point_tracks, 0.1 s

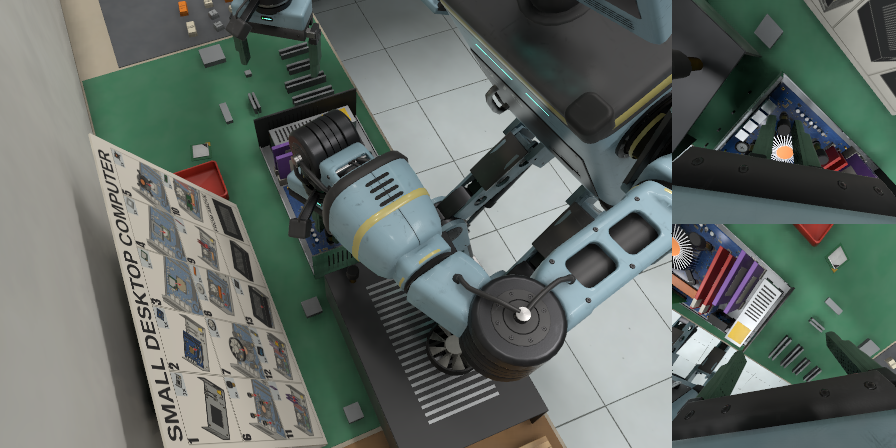R -92 -266 959, 2 52 86, -96 -21 16, 110. L -9 8 908, 2 51 86, -79 -52 33, 23. Base. Camera 1641, -2 -51 -86
0: (270.0, -0.8, 0.856)
1: (316.7, 67.7, 0.949)
2: (241.5, 54.2, 0.969)
10: (326.5, 184.3, 0.805)
11: (318.3, 221.1, 0.915)
12: (339.9, 235.5, 0.901)
base: (0.000, 0.000, 0.000)

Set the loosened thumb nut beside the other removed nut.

0: (270.1, -0.6, 0.857)
1: (316.8, 67.9, 0.949)
2: (241.6, 54.4, 0.970)
10: (326.3, 184.4, 0.805)
11: (323.8, 217.6, 0.919)
12: (334.4, 239.3, 0.898)
